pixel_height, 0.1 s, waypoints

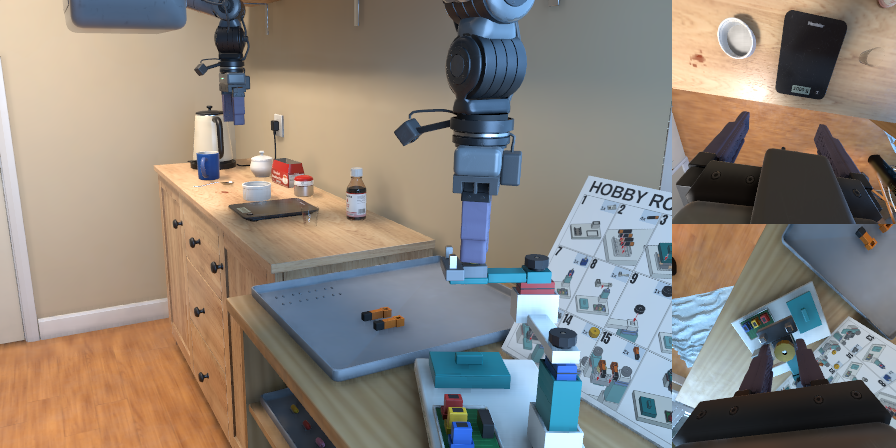R 164 216 695, 0 100 0, 29 0 96, 34. L -279 158 1689, 0 100 0, 42 0 -91, 94. Base. Camera 441, 0 26 97, 100 0 0

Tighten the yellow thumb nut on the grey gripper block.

R474237236500455500500 L233118282 B500500500
